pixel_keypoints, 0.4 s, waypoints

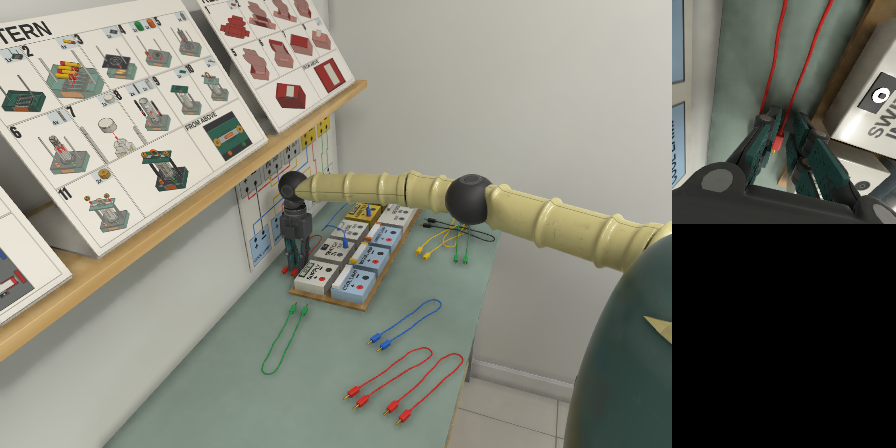R -111 108 1409, 2 91 41, 94 13 -33, 18. Base. Camera 1647, -6 -86 -51

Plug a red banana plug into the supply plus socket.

R459503503456556503467559503 B500500500
